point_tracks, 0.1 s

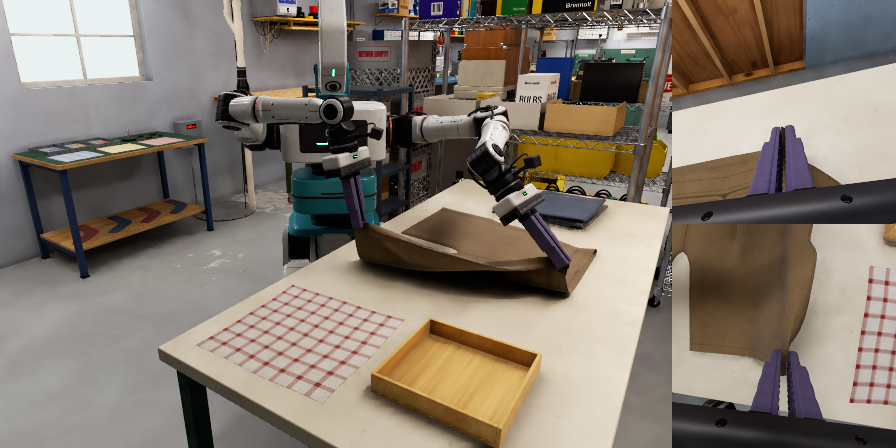R 54 -5 1119, 20 96 22, -56 29 -78, 9. L 459 74 975, 54 82 -20, -66 26 -70, 5. Base. Camera 499, -2 -94 -34
0: (348.2, 170.5, 1.093)
1: (361.4, 219.0, 1.130)
2: (354.9, 222.6, 1.107)
10: (524.1, 211.2, 0.998)
11: (558.5, 261.1, 0.966)
12: (562.5, 257.2, 0.983)
base: (0.000, 0.000, 0.000)

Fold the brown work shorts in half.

0: (353.8, 159.8, 1.099)
1: (365.5, 208.9, 1.133)
2: (361.1, 211.2, 1.117)
10: (526.7, 202.5, 1.005)
11: (561.1, 251.6, 0.973)
12: (564.4, 248.6, 0.987)
